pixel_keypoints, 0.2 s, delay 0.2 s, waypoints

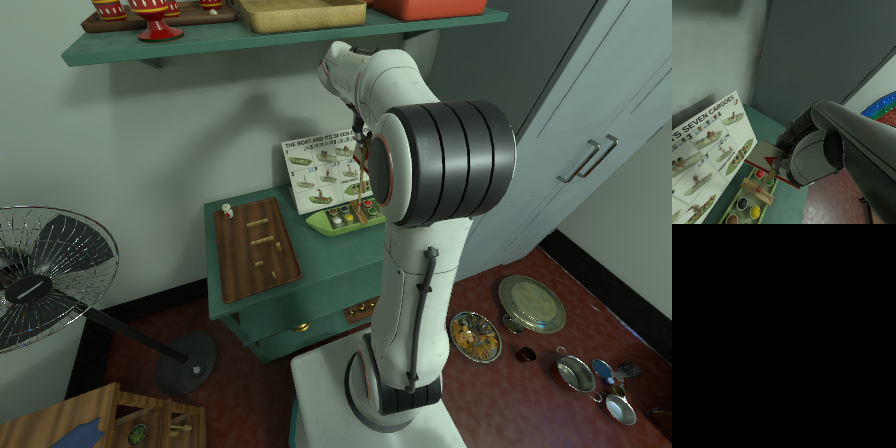R 97 -263 794, -10 48 87, 90 -33 29, 6, tips 21 52 176, 34 78 178, 9 81 177, -14 61 80, -31 60 72. Base. Camera 788, 0 -65 -76

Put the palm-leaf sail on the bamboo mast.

R536332488525380496530378491t500506499i500497499m500497499r499499500l501500500 B500500500
